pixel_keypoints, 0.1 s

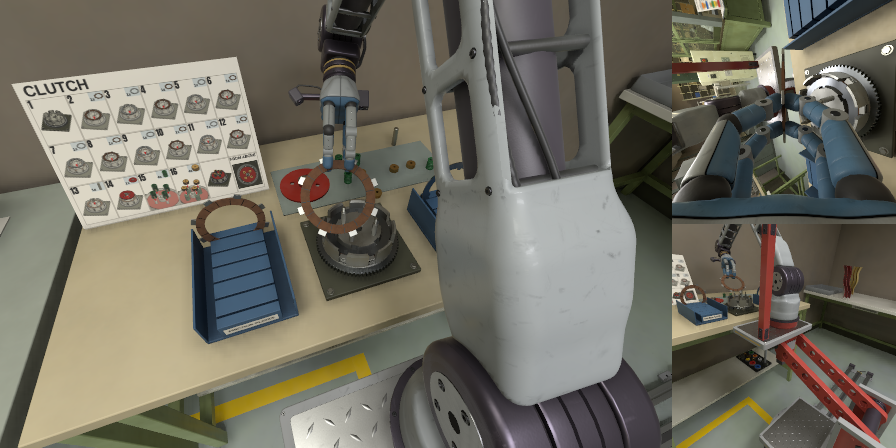R 4 -106 513, -1 99 -12, -4 12 99, 0, tips 19 -6 145, 18 6 145, -18 6 145, -18 -6 145. Base. Head -19 49. Camera 1373, 0 -65 -76

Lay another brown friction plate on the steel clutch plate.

R521333576521413548520421545t500532477i500456463m500457463r500544463 B500500500
